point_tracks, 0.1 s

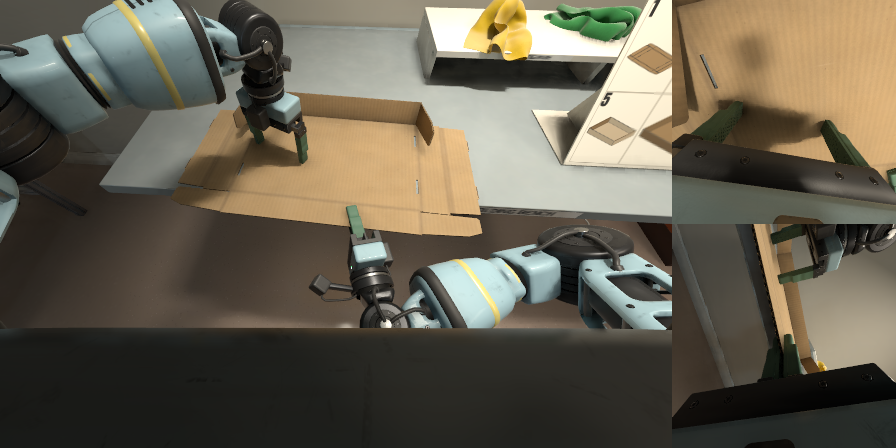R 31 -20 455, -18 -84 52, 0 -53 -85, 2. L -123 -171 528, 0 50 87, 86 44 -25, 110. Base. Head 0 60. Camera 388, 0 -50 -87
0: (366.9, 271.8, 0.393)
1: (350.8, 215.9, 0.465)
2: (351.5, 209.4, 0.446)
10: (265.8, 93.5, 0.423)
11: (303.9, 156.7, 0.511)
12: (256.7, 135.7, 0.544)
base: (0.000, 0.000, 0.000)
head: (0.002, 1.052)

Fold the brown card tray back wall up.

0: (367.8, 267.6, 0.384)
1: (350.8, 215.3, 0.464)
2: (351.5, 208.5, 0.448)
10: (267.0, 97.5, 0.431)
11: (304.3, 159.1, 0.519)
12: (257.7, 138.3, 0.551)
